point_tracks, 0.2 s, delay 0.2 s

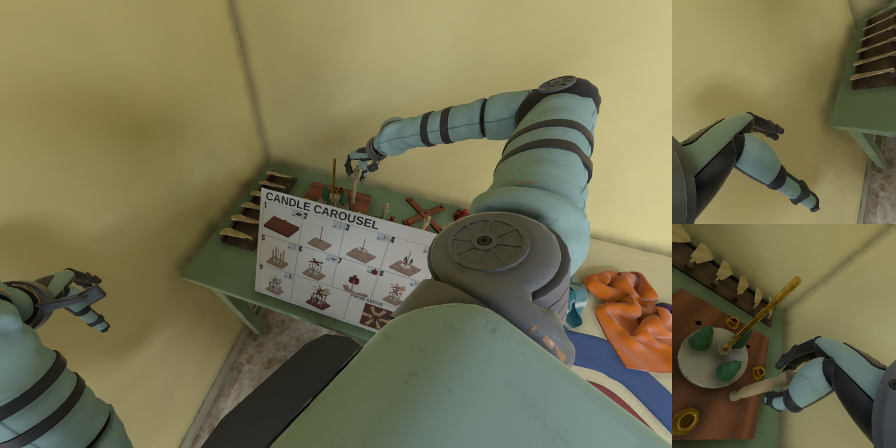R 65 -161 729, -1 58 81, -72 -56 40, 33, tips 12 17 105, 20 62 106, 6 62 106. L -407 134 381, -4 62 78, 66 61 -45, 81, tips 13 10 103, 18 -89 104, 3 -90 105. Base. Head -41 49. Camera 627, 4 -62 -78
0: (358.5, 141.2, 0.632)
1: (361.3, 177.6, 0.718)
2: (349.1, 169.9, 0.739)
3: (0.012, 0.017, 0.105)
4: (0.020, 0.062, 0.106)
5: (0.006, 0.062, 0.106)
10: (21.9, 269.3, 0.288)
11: (101.5, 325.7, 0.359)
12: (90.8, 280.5, 0.404)
13: (0.013, 0.010, 0.103)
14: (0.018, -0.089, 0.104)
15: (0.003, -0.090, 0.105)
base: (0.000, 0.000, 0.000)
head: (-0.719, 0.850)

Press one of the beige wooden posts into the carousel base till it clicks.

0: (359.7, 139.6, 0.635)
1: (361.2, 177.2, 0.718)
2: (349.1, 169.3, 0.740)
3: (0.013, 0.017, 0.105)
10: (21.6, 269.5, 0.288)
11: (101.4, 325.8, 0.359)
12: (90.7, 280.5, 0.404)
